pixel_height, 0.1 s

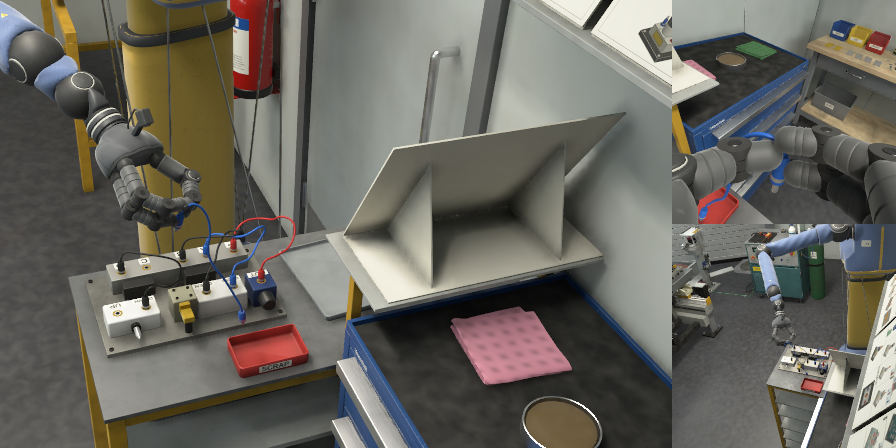R -189 776 1116, 68 44 -58, -60 -13 -79, 0, tips 0 -13 160, 15 2 157, -15 11 161. Base. Camera 1116, 4 57 82, 100 -6 0

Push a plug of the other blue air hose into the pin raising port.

R168227328505506496500t500516489i500494497m500484492 B500500500
